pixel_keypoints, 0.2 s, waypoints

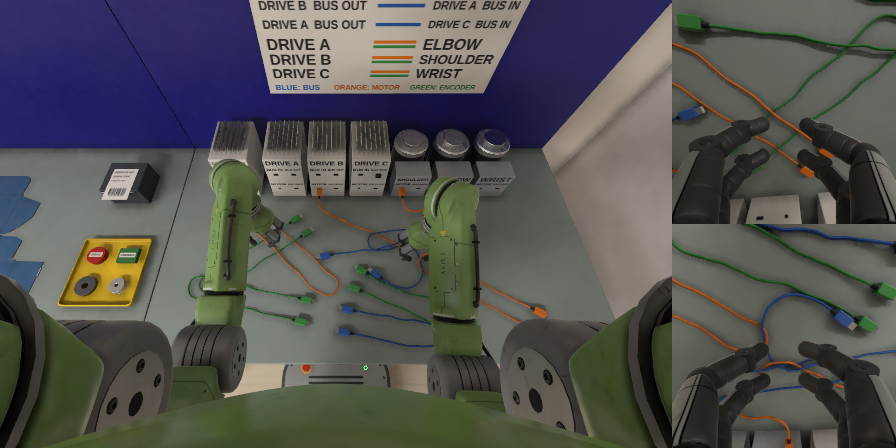R 211 71 761, 0 45 89, -100 0 0, 28, tips 18 -22 146, 18 22 146, -18 23 147, -18 -23 147. L -194 34 784, 0 46 89, -99 -11 6, 29, tips 19 22 147, 18 -22 147, -18 -23 147, -18 23 146. Base. Head 0 62. Camera 1650, 0 -47 -88

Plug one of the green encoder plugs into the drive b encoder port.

R592509501590539501568539501i500500500m500500500r500500500 L425470522427500522443508516t500500500i500500500m500500500r500500500 B500500500
